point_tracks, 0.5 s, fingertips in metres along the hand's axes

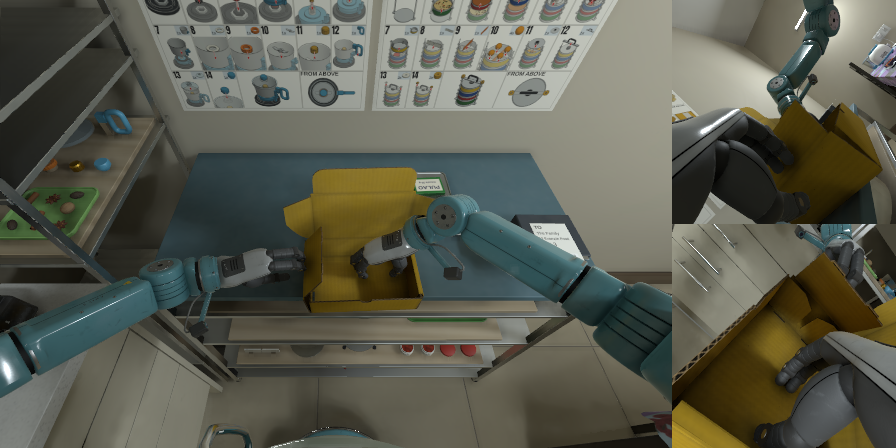R 91 104 686, 0 56 83, -100 -2 2, 47, tips 15 15 124, 21 75 125, 4 78 125. L -88 94 630, 65 18 74, -70 52 49, 34, tips 15 -23 124, 21 -71 125, 4 -72 125. Base. Head 0 52. Camera 622, 0 -62 -79
0: (384.2, 243.0, 0.586)
1: (392.6, 271.7, 0.685)
2: (361.7, 270.9, 0.686)
3 thumb: (0.015, 0.015, 0.124)
4 index: (0.021, 0.075, 0.125)
5 middle: (0.004, 0.078, 0.125)
10: (237.4, 265.6, 0.541)
11: (282.3, 276.3, 0.643)
12: (299.4, 264.1, 0.617)
13 thumb: (0.015, -0.023, 0.124)
14 index: (0.021, -0.071, 0.125)
15 middle: (0.004, -0.072, 0.125)
base: (0.000, 0.000, 0.000)
head: (0.000, 0.908)

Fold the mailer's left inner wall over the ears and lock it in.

0: (384.0, 246.0, 0.594)
1: (394.0, 274.0, 0.692)
2: (361.9, 273.4, 0.694)
4 index: (0.020, 0.082, 0.126)
5 middle: (0.004, 0.079, 0.125)
10: (273.6, 255.6, 0.531)
11: (301.6, 274.0, 0.639)
12: (324.8, 264.2, 0.619)
13 thumb: (0.015, -0.022, 0.124)
14 index: (0.021, -0.074, 0.126)
head: (0.002, 0.908)
